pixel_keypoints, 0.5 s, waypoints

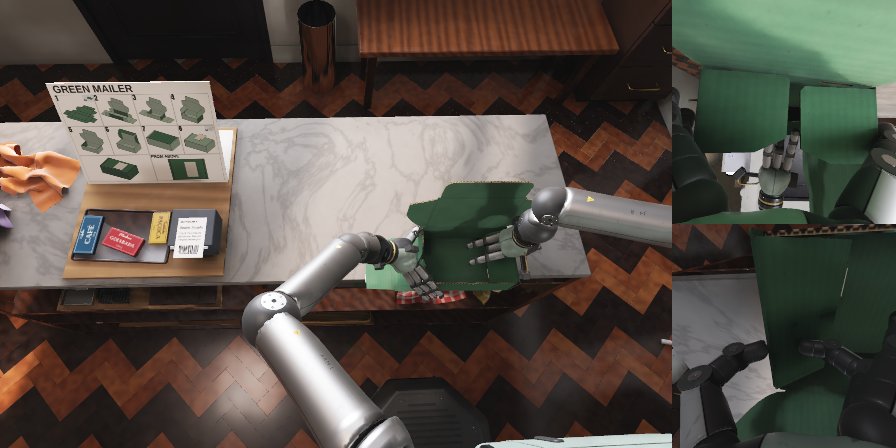R 462 75 1085, 13 31 94, -99 9 10, 28, tips 0 -25 130, 23 100 131, 0 22 131, -23 99 132. L 258 101 1102, 81 19 55, -6 -91 40, 126, tips 0 99 128, 23 -99 131, 0 -94 134, -23 -101 130. Base. Camera 1940, 1 -40 -92

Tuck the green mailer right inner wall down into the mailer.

R690517483685535484676536483t500523489i500493506m500471486r500494505 L561545501589518501597593501t500496503i500501500m500500500r500501499
